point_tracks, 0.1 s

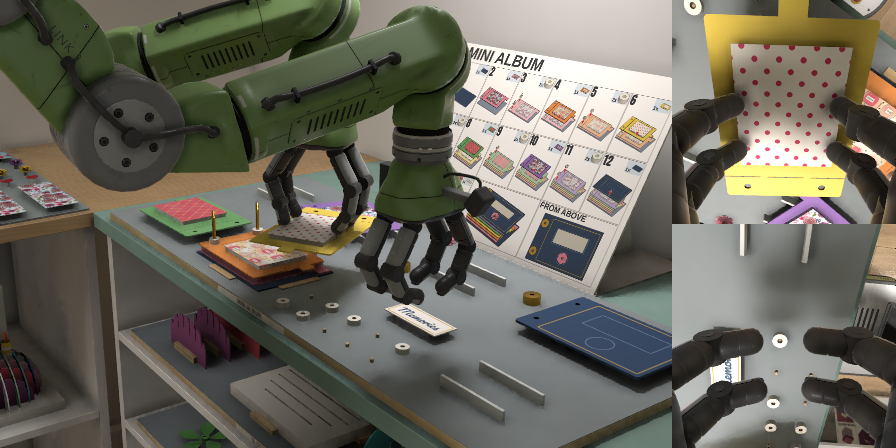R 84 75 993, -1 95 32, -74 21 -64, 23, tips 18 -20 131, 18 20 131, -18 19 130, -18 -19 130. L -22 -11 1180, -1 95 32, -91 -14 39, 56, tips 18 38 147, 18 -35 146, -18 -35 147, -18 40 147. Base. Camera 1277, 1 -95 -32
0: (419.7, 184.6, 0.955)
1: (429.2, 288.9, 1.007)
2: (401.1, 299.6, 0.980)
3: (0.018, -0.020, 0.131)
4: (0.018, 0.020, 0.131)
5: (-0.018, 0.019, 0.130)
6: (-0.018, -0.019, 0.130)
10: (317.5, 119.7, 1.142)
11: (289.8, 210.0, 1.195)
12: (344.9, 218.5, 1.165)
13: (0.018, 0.038, 0.147)
14: (0.018, -0.035, 0.146)
15: (-0.018, -0.035, 0.147)
16: (-0.018, 0.040, 0.147)
base: (0.000, 0.000, 0.000)

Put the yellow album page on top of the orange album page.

0: (419.6, 184.6, 0.954)
1: (429.2, 288.9, 1.007)
2: (401.2, 299.6, 0.979)
3: (0.018, -0.020, 0.130)
4: (0.018, 0.020, 0.130)
10: (308.6, 117.2, 1.153)
11: (284.3, 209.6, 1.194)
12: (332.5, 211.9, 1.188)
13: (0.018, 0.036, 0.147)
14: (0.018, -0.028, 0.145)
15: (-0.018, -0.027, 0.145)
16: (-0.018, 0.029, 0.146)
